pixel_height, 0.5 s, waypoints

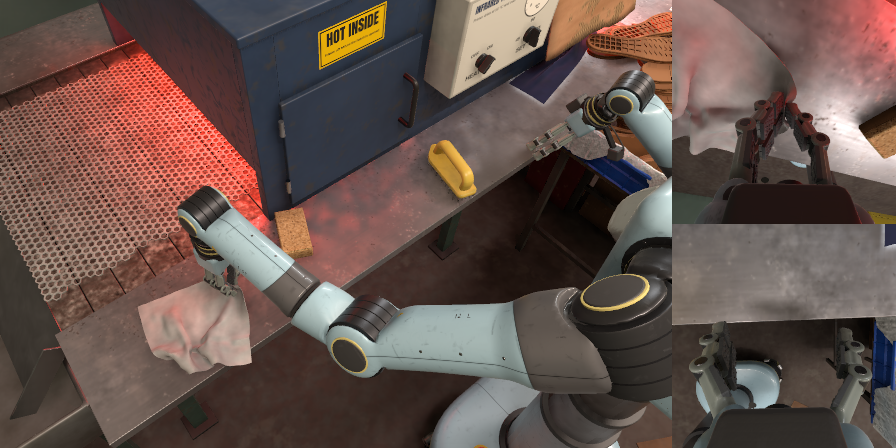R 485 871 872, -28 89 37, 79 -1 61, 104. L -209 902 514, 0 100 0, 55 0 83, 3. Camera 934, 0 81 59, 100 0 0

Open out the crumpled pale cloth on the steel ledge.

R549139063 L227257053499468500502
